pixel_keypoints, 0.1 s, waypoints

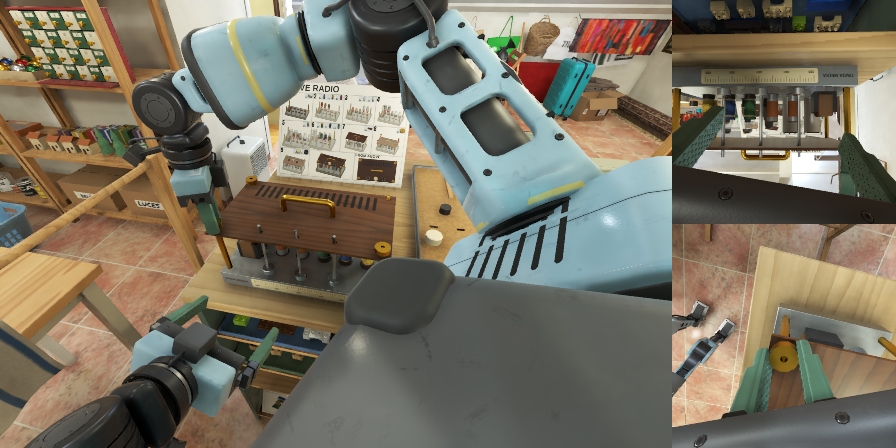R -226 -4 515, 0 78 62, -24 -60 76, 25. L -150 144 418, 21 -21 96, -92 -37 12, 110. Base. Head -55 40. Camera 1333, 0 -77 -64

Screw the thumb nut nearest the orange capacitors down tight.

R357406499376510489378482509 L337732498 B500499500 E504499
